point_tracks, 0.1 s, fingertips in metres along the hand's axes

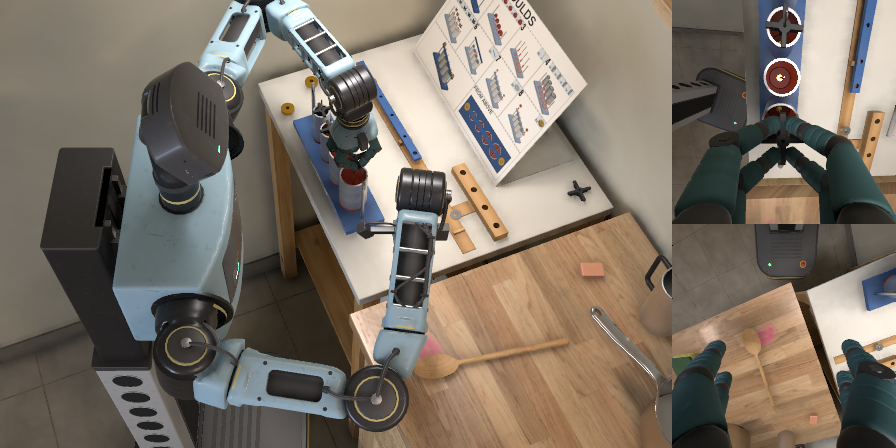R 124 70 1487, -1 53 85, -1 -85 53, 112, tips 19 -66 131, 19 66 131, -19 66 131, -19 -66 131. L 36 -132 1712, 4 45 89, 91 -38 16, 1, tips 18 8 131, 19 -10 131, -19 -10 130, -19 8 131. Base. Camera 1550, 0 -53 -85
0: (414.3, 226.8, 1.386)
1: (410.5, 299.4, 1.452)
2: (406.5, 231.1, 1.522)
3 thumb: (0.019, -0.066, 0.131)
4 index: (0.019, 0.066, 0.131)
5 middle: (-0.019, 0.066, 0.131)
6 ring: (-0.019, -0.066, 0.131)
10: (352.3, 120.5, 1.605)
11: (358.4, 152.7, 1.713)
12: (348.4, 156.8, 1.710)
13 thumb: (0.018, 0.008, 0.131)
14 index: (0.019, -0.010, 0.131)
15 middle: (-0.019, -0.010, 0.130)
16 ring: (-0.019, 0.008, 0.131)
base: (0.000, 0.000, 0.000)

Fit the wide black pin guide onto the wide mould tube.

0: (414.0, 226.7, 1.385)
1: (410.3, 299.3, 1.452)
2: (406.3, 230.9, 1.522)
10: (351.8, 121.8, 1.605)
11: (357.6, 154.6, 1.713)
12: (348.1, 158.2, 1.710)
13 thumb: (0.018, 0.001, 0.128)
14 index: (0.019, 0.001, 0.126)
15 middle: (-0.019, 0.000, 0.126)
16 ring: (-0.019, -0.001, 0.127)
